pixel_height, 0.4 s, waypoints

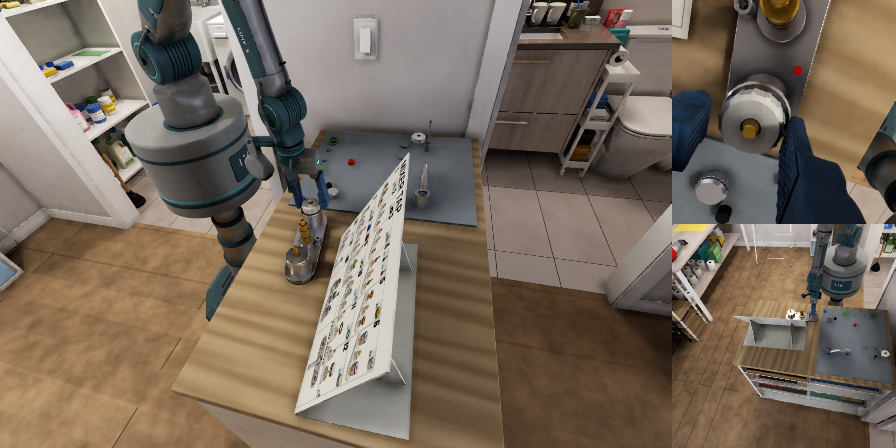R -131 534 633, 0 100 0, -98 0 20, 53. Base. Camera 615, -6 70 71, 100 8 0

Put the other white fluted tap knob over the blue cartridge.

R302186120500499500500
